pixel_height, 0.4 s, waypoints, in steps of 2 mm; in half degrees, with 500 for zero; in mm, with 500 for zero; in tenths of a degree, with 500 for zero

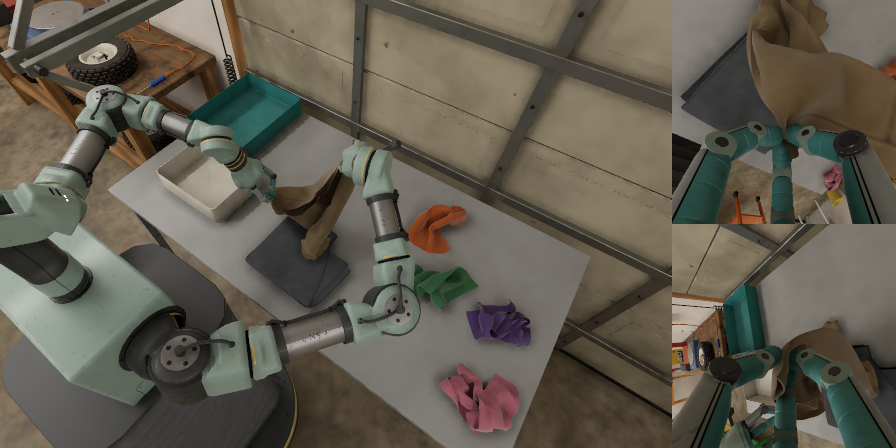R 41 727 697, -13 66 74, -6 74 -67, 1, tips 0 -10 148, 4 5 148, -6 6 147. L -200 880 697, 42 91 0, 65 -30 70, 3, tips 0 10 145, 7 -5 143, -6 -6 143. Base. Camera 1959, 0 83 56, 100 0 0

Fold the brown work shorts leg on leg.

R357151634494515510507t500516492i483487487m517487487 L263168572497497488497t500491496i490506494m508507494 B500500500
